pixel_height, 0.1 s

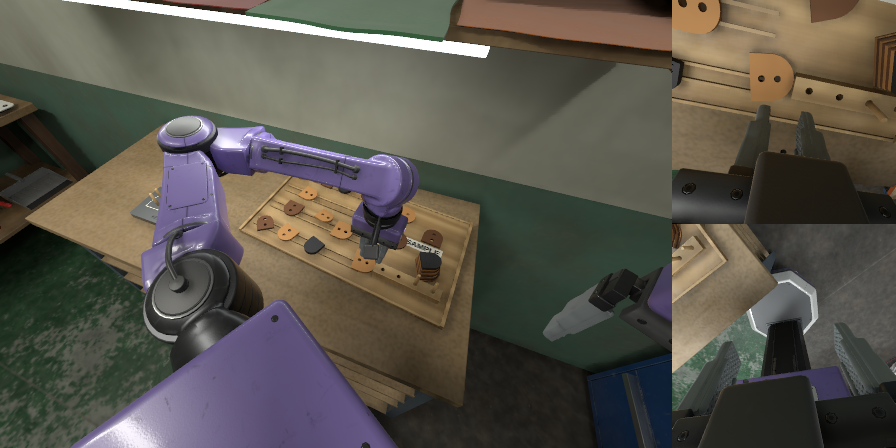R 254 269 51, 0 100 0, 64 0 -77, 94. L 80 500 326, -1 100 1, 89 1 -46, 28. Base. Head 50 51. Camera 597, 0 78 63, 100 0 0

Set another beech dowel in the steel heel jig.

R621370328500500500500 L408264097499501498500 B500500500
